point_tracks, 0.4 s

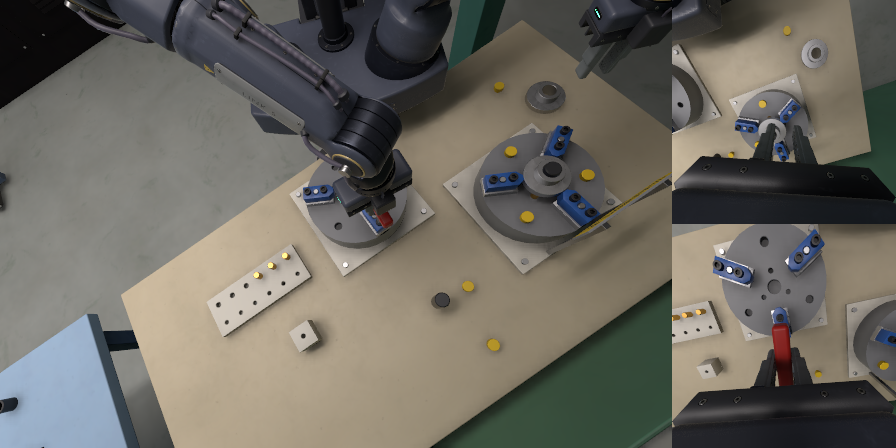R 73 -34 569, 19 28 94, 88 -47 -3, 20. L 410 -249 496, 18 29 94, 97 -18 -13, 24. Base. Camera 763, -19 -29 -94
0: (370.3, 175.9, 0.457)
1: (365.9, 209.1, 0.570)
2: (385.3, 198.9, 0.569)
10: (653.9, -10.2, 0.383)
11: (610.6, 61.4, 0.493)
12: (580.0, 68.3, 0.499)
base: (0.000, 0.000, 0.000)

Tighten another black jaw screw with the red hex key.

0: (368.2, 169.3, 0.439)
1: (370.6, 203.6, 0.551)
2: (378.4, 195.5, 0.552)
10: (653.7, -10.1, 0.383)
11: (610.5, 61.4, 0.493)
12: (579.9, 68.4, 0.499)
